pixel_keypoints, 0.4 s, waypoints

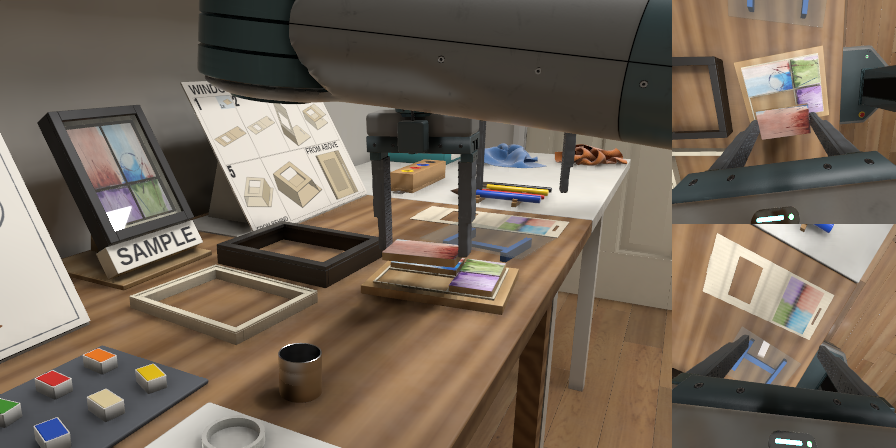R 319 -70 1041, 1 97 26, 97 5 -22, 128. L 112 23 770, 6 96 27, 90 7 -43, 93. Base. Camera 297, -1 -97 -26

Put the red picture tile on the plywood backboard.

R688333500 L577414542619550549541540539 B500500500
